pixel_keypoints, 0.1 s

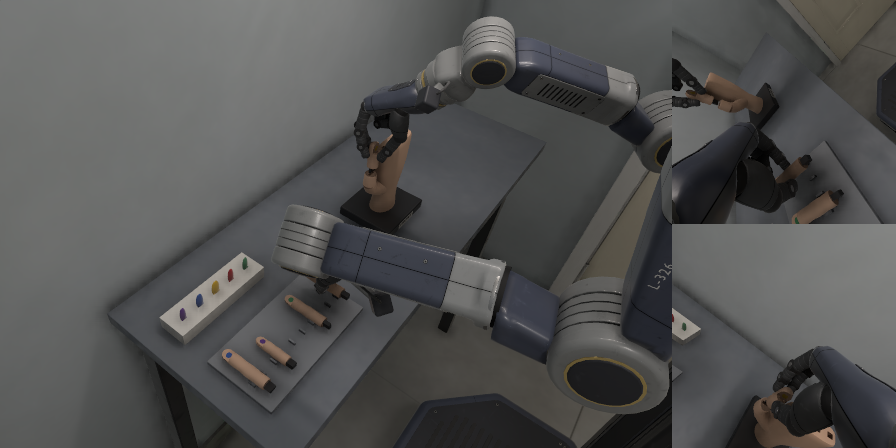R 65 -117 811, -14 71 69, -83 -47 31, 9, tips 15 36 123, 24 59 125, 5 60 125, -10 42 57, -20 38 54. L -12 88 767, -29 58 76, -58 53 -62, 4, tips 15 -33 124, 15 -61 126, 7 -44 68, -10 -41 61, -22 -40 54. Base. Camera 650, 9 -71 -69

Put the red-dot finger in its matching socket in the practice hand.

R555295502544398503533390500t503526488i497485494m500486493r499500500l500500500 L515519500487590502495578498t500495499i501505498m500500500r500500500l500500500 B500500500
